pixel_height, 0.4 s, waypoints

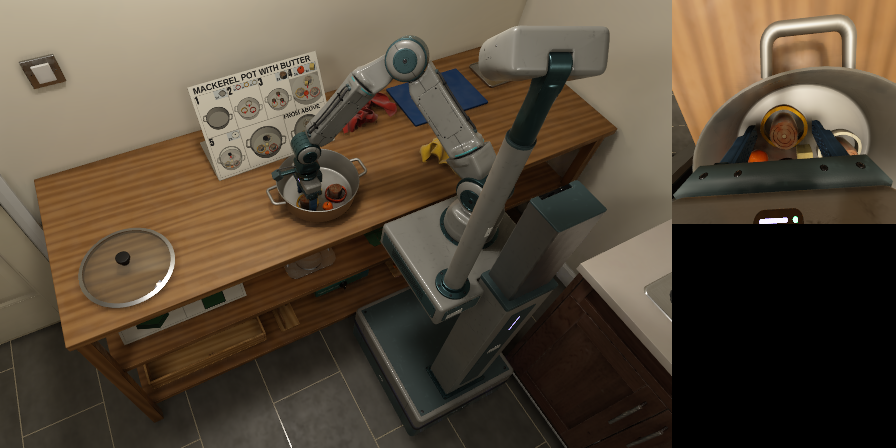R -49 1176 938, 0 100 0, -44 0 90, 78. Base. Camera 1207, 3 81 58, 100 -3 0

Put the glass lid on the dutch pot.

R306179122500500500497 B500500500
